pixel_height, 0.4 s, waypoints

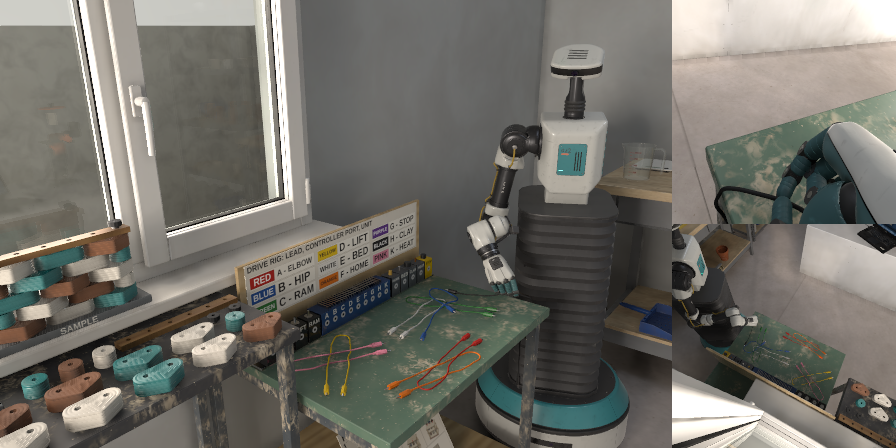R 527 757 1566, 39 92 -1, -1 0 -100, 0, tips 18 38 107, 20 50 109, 6 45 63, -10 42 56, -22 41 51. Base. Camera 783, -1 30 95, 100 4 0

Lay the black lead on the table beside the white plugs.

R513286055499485501500t501513493i502488492m500501500r500502499l500500500
